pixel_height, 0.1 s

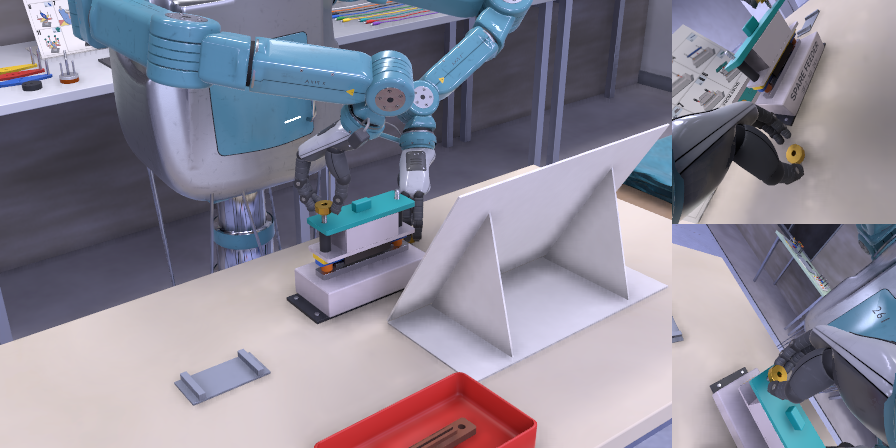R -35 538 1165, 0 100 0, -84 0 54, 23, tips 15 28 124, 24 66 125, 6 65 125. L 111 683 1366, 0 100 1, 1 -1 100, 44, tips 15 -17 124, 23 -76 126, 7 -76 125. Base. Camera 713, -1 44 90, 100 3 0

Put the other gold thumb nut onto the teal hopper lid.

R324205169500500500485t501516496i499490497m500494497 L410231018500500500501t500500500i500500500m500500500
